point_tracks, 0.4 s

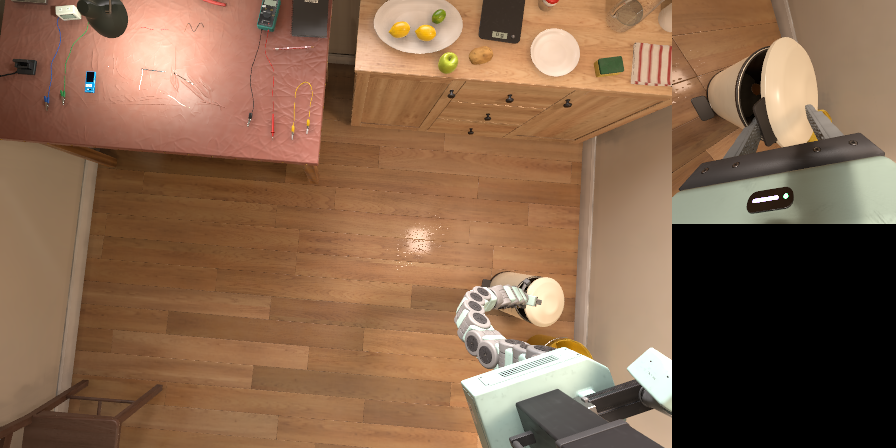R 953 372 1786, 67 20 71, 71 12 -70, 73. Base. Camera 2251, 0 -6 -100
0: (521.8, 297.4, 1.701)
1: (519.3, 296.4, 1.818)
2: (539.7, 301.4, 1.754)
base: (0.000, 0.000, 0.000)

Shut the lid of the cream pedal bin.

0: (512.8, 294.6, 1.745)
1: (512.7, 293.9, 1.860)
2: (532.0, 298.5, 1.791)
